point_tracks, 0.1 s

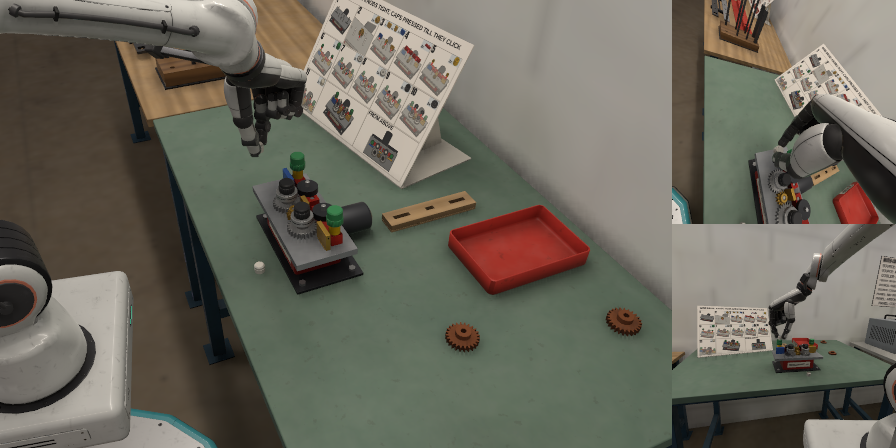R -132 -141 1084, -1 77 64, 28 -61 74, 2, tips 22 50 176, 22 84 177, 9 64 89, -14 61 79, -31 59 72. Base. Camera 755, 0 -77 -64
0: (252.2, 74.4, 1.008)
1: (254.9, 142.9, 1.076)
2: (259.8, 136.1, 1.092)
3: (0.022, 0.050, 0.176)
4: (0.022, 0.084, 0.177)
5: (0.009, 0.064, 0.089)
6: (-0.014, 0.061, 0.079)
7: (-0.031, 0.059, 0.072)
base: (0.000, 0.000, 0.000)

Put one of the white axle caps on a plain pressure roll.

0: (274.5, 76.5, 0.997)
1: (276.5, 145.2, 1.066)
2: (281.0, 139.0, 1.080)
3: (0.022, 0.059, 0.174)
4: (0.023, 0.075, 0.175)
6: (-0.014, 0.062, 0.079)
7: (-0.030, 0.059, 0.073)
